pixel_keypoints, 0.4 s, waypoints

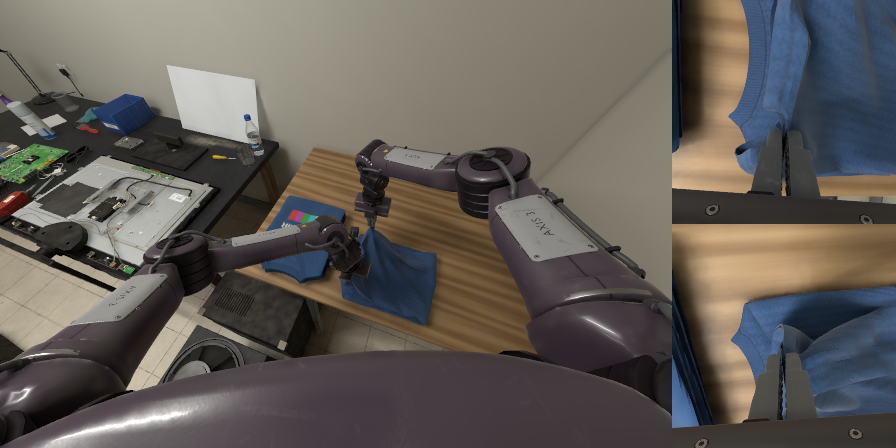R 127 -5 805, 8 61 79, 94 22 -27, 3. L 59 156 736, 18 39 90, 93 22 -28, 3. Base. Head -5 54. Camera 800, 0 -58 -81

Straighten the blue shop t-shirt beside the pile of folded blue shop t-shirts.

R534480566528508560536512557 L512556501522572499513568503 B500500500
